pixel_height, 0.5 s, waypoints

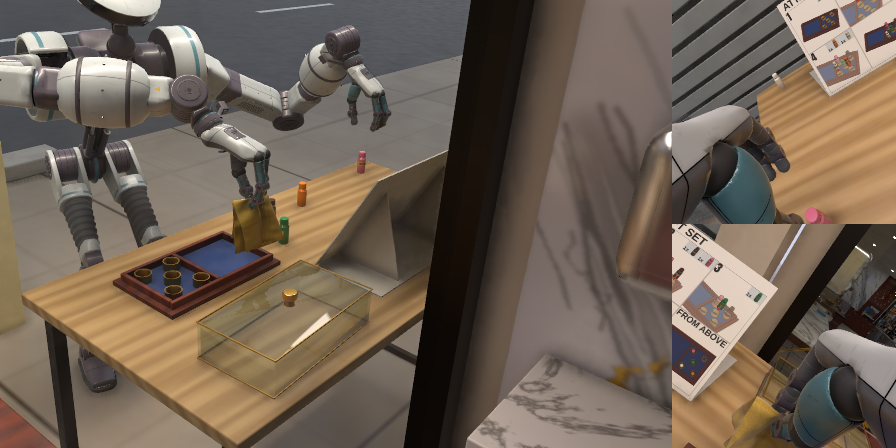R -129 611 1376, 21 97 -13, 83 -24 -51, 0, tips 20 46 154, 29 63 155, 6 61 155. L 134 637 2059, 0 100 0, -82 0 57, 52, tips 21 -22 153, 30 -94 155, 6 -94 154. Camera 803, 3 43 90, 100 -7 0

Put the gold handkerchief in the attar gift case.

R260213164499512499500t503523492i499485494m500494497 L364122165500500500499t500499500i500501500m500500500
